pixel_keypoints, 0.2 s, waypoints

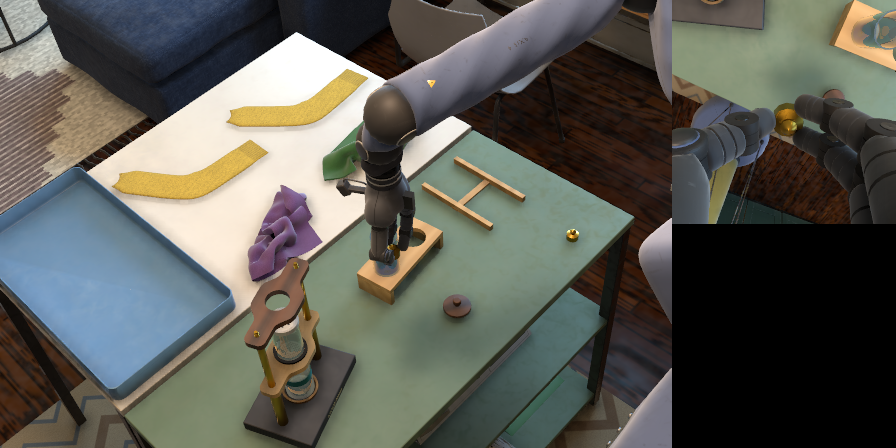R 100 43 1645, 11 67 74, 37 -72 59, 14, tips 0 -19 176, 15 18 178, -15 19 178. Camera 1576, -11 -67 -73

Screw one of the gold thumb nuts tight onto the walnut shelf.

R506447476512524479514511475t500512495i500491497m500490497
